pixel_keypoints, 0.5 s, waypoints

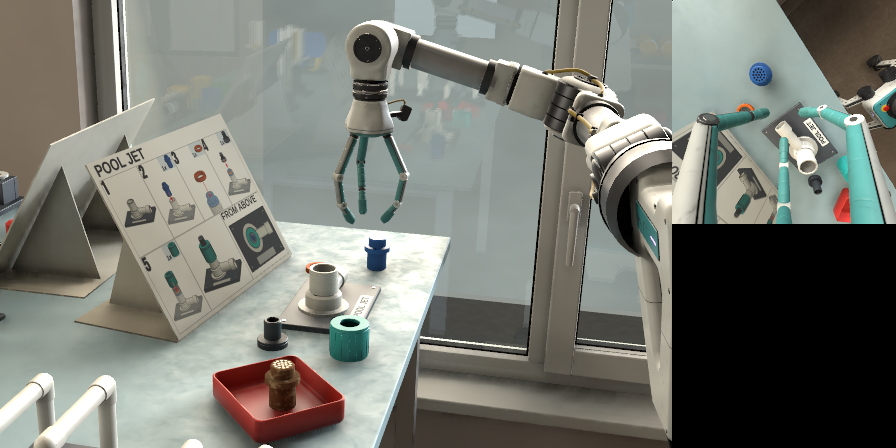R 53 -18 1670, -2 95 30, 15 30 -94, 52, tips 0 -32 199, 28 16 200, -28 16 199. Base. Camera 638, 2 -95 -31

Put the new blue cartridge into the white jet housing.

R542391552538479549542495554t500500500i500500500m500500500 B500500500
